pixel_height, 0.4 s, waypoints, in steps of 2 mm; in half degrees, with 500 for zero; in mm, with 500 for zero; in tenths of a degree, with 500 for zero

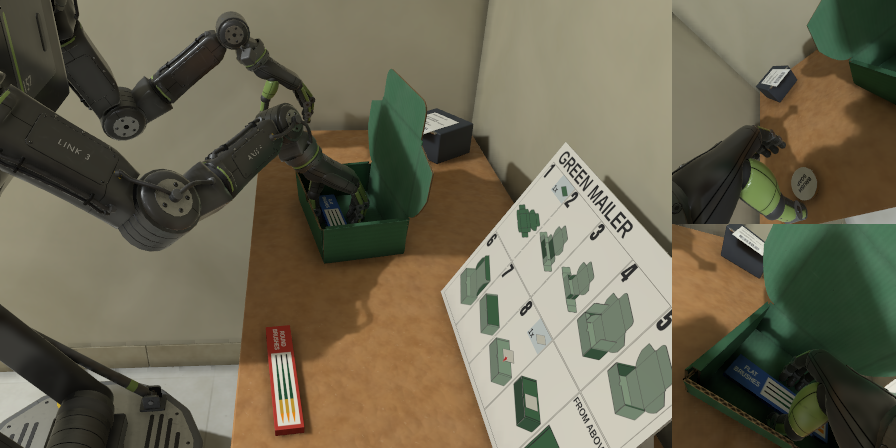R 9 604 1012, 0 100 0, 97 0 24, 47, tips 15 15 125, 21 77 125, 4 77 125, -13 77 122, -28 77 109. L -103 535 1319, 0 100 0, -97 0 -24, 82, tips 15 2 124, 21 -95 126, 4 -95 125, -12 -95 121, -28 -95 107. Base. Camera 1422, 1 52 85, 100 -2 0

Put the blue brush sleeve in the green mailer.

R334211413500500500499t500501500i500500500m500501500r500501500l500503500 L285117443500500500499t500500500i500500500m500500500r500500500l500498499 B500500500
